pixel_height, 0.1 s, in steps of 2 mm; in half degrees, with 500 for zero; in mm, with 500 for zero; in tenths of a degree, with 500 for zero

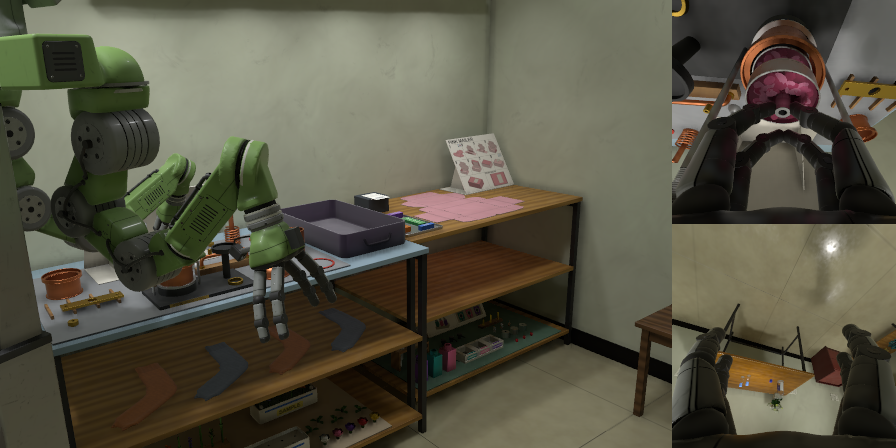R -73 386 880, 30 94 -16, 47 0 88, 126, tips 18 -74 147, 18 74 147, -18 74 147, -18 -74 147. L -518 501 1718, -28 90 33, -77 -1 -63, 12, tips 19 12 146, 18 -16 146, -18 -5 145, -18 5 145. Base. Camera 1454, -1 26 96, 100 4 0

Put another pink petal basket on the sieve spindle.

R298313534t500500500i500500500m500500500r500500500 L170244470500500500488t500489495i500516494m500513493r500487493 B500500500
